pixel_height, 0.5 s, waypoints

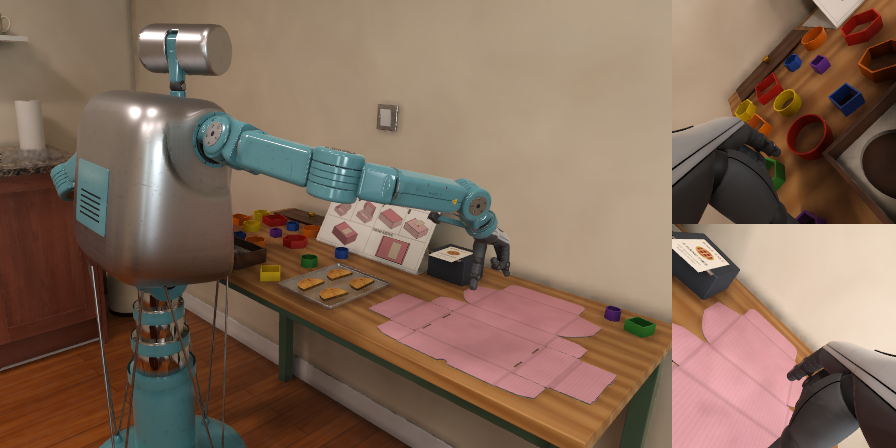R 355 423 1094, 8 100 -2, 79 -5 62, 72, tips 15 -12 123, 15 106 124, 6 44 75. L -460 479 1746, -6 100 -6, -73 -8 -68, 72, tips 15 12 123, 15 -106 124, 6 -44 75. Base. Camera 562, 1 28 96, 100 -4 0

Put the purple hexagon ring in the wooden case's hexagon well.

R500298105500505500499t500500500i500500500m500500500 L193211083500500500499t500500500i500500500m500500500
